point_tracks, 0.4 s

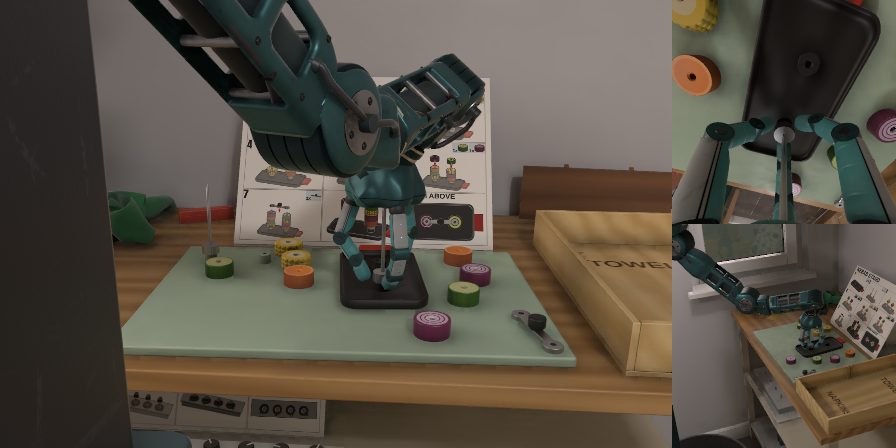R 60 61 811, -1 96 28, 98 7 -21, 30, tips 0 -23 152, 21 12 153, -20 11 152. Camera 331, 0 -96 -28
0: (384.6, 179.1, 0.778)
1: (362.3, 268.7, 0.816)
2: (400.5, 272.2, 0.806)
3: (0.000, -0.023, 0.152)
4: (0.021, 0.012, 0.153)
5: (-0.020, 0.011, 0.152)

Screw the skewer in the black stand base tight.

0: (384.7, 179.1, 0.778)
1: (370.9, 269.5, 0.814)
2: (392.0, 271.4, 0.808)
3: (0.000, -0.016, 0.152)
4: (0.013, 0.008, 0.153)
5: (-0.014, 0.009, 0.152)
